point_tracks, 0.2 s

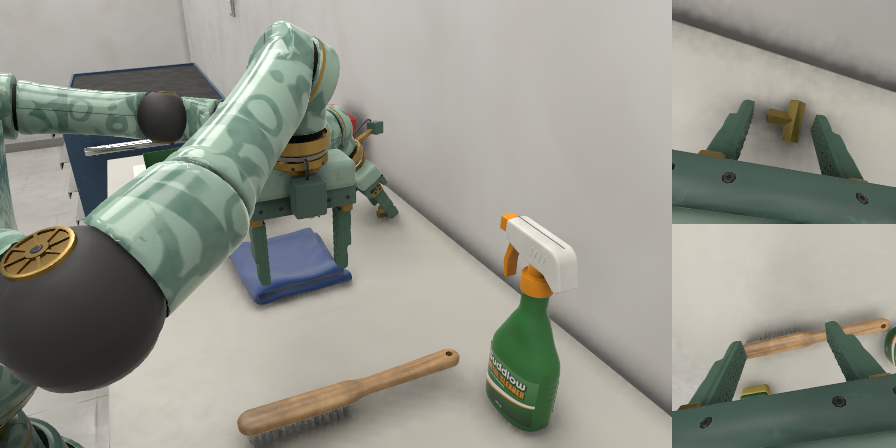R -37 44 587, 2 89 45, 94 -18 30, 79. L 93 -38 1047, 53 60 60, 44 41 -80, 57. Camera 1351, -3 -89 -46
0: (295.8, 161.0, 0.533)
1: (258.8, 271.9, 0.572)
2: (343.3, 253.9, 0.602)
10: (350.9, 163.5, 0.976)
11: (392.0, 211.6, 1.016)
12: (372.3, 196.9, 1.078)

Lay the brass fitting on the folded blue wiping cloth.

0: (295.9, 161.1, 0.533)
1: (258.8, 271.9, 0.572)
2: (343.3, 253.9, 0.602)
10: (350.8, 163.3, 0.976)
11: (389.8, 209.8, 1.023)
12: (374.0, 198.1, 1.073)
